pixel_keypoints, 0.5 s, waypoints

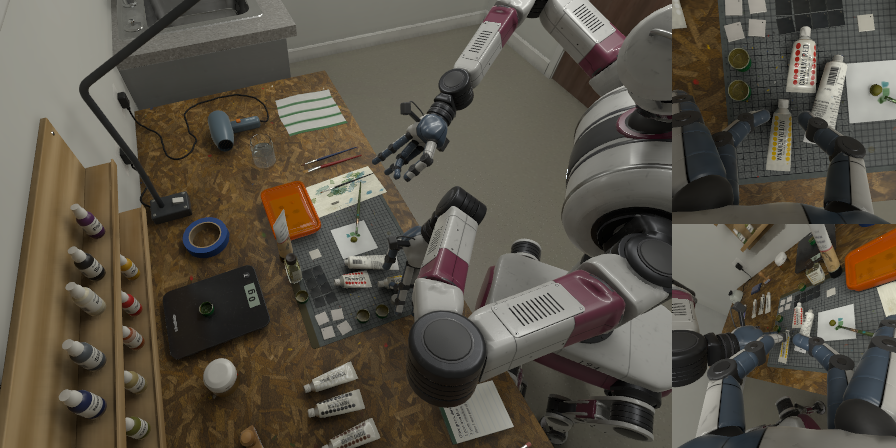R 154 -115 883, -54 84 -8, -44 -20 87, 21, tips 0 -20 145, 23 102 129, 0 18 147, -23 102 129. L 127 115 894, -48 61 63, -20 -78 60, 32, tips 0 26 145, 23 -100 132, 0 -24 146, -23 -101 131. Camera 842, -1 -59 -80

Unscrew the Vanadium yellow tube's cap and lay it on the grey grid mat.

R593359500566418502567427498t500500500i500500500m500501500r500500500 L584541532550567531557599528t500500500i500497497m500500501r500498498
